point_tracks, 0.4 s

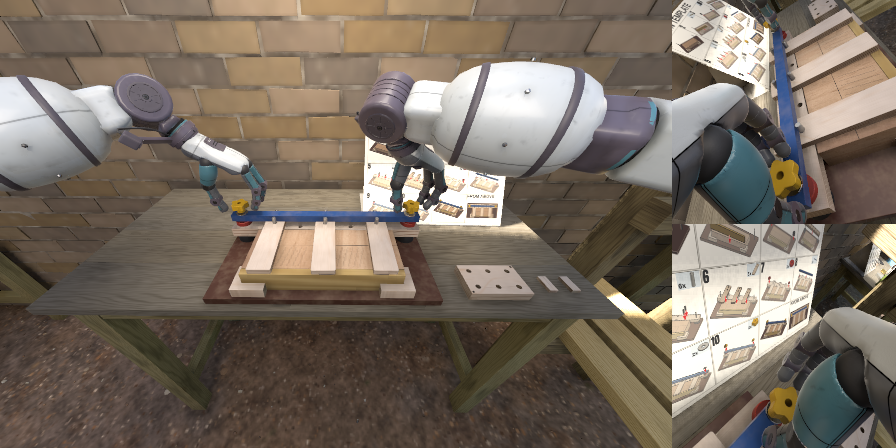R 187 -53 557, 0 79 61, 93 -22 29, 53, tips 21 22 153, 30 94 154, 6 95 154. L -243 -50 559, 0 80 60, -98 12 -16, 53, tips 21 -21 153, 30 -95 154, 6 -94 155. Camera 422, 0 -80 -60
0: (421.7, 154.4, 0.485)
1: (397.7, 204.4, 0.547)
2: (422.2, 198.9, 0.568)
3: (0.021, 0.022, 0.153)
4: (0.030, 0.094, 0.154)
5: (0.006, 0.095, 0.154)
10: (223.4, 155.7, 0.487)
11: (222.4, 204.4, 0.553)
12: (253.0, 201.2, 0.565)
13: (0.021, -0.021, 0.153)
14: (0.030, -0.095, 0.154)
15: (0.006, -0.094, 0.155)

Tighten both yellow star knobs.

0: (420.9, 153.8, 0.484)
1: (401.8, 207.0, 0.536)
2: (417.3, 196.3, 0.576)
5: (0.005, 0.095, 0.154)
10: (223.4, 153.7, 0.485)
11: (222.4, 205.8, 0.540)
12: (252.3, 197.0, 0.573)
15: (0.006, -0.095, 0.155)
